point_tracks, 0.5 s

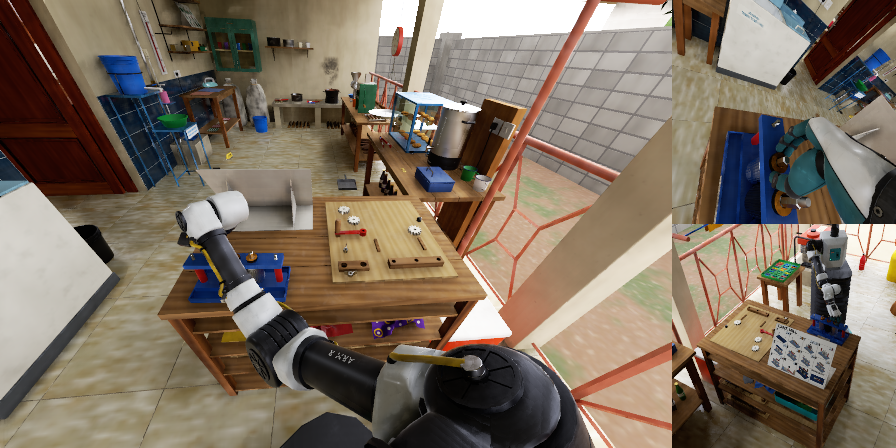R -351 93 655, -4 79 62, -88 -32 35, 29, tips 16 23 125, 24 67 126, 6 68 126, -10 43 56, -22 42 51. Base. Head -40 36. Camera 1432, 4 -79 -62
0: (201.7, 222.4, 0.581)
1: (221.0, 257.9, 0.647)
2: (209.4, 251.7, 0.664)
3: (0.016, 0.023, 0.125)
4: (0.024, 0.067, 0.126)
5: (0.006, 0.068, 0.126)
6: (-0.010, 0.043, 0.056)
7: (-0.022, 0.042, 0.051)
base: (0.000, 0.000, 0.000)
head: (-0.700, 0.620)

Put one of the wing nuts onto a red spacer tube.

0: (201.3, 221.4, 0.579)
1: (222.0, 257.7, 0.643)
2: (208.0, 250.3, 0.664)
3: (0.015, 0.020, 0.125)
4: (0.024, 0.074, 0.126)
5: (0.006, 0.074, 0.126)
6: (-0.010, 0.041, 0.062)
7: (-0.021, 0.039, 0.059)
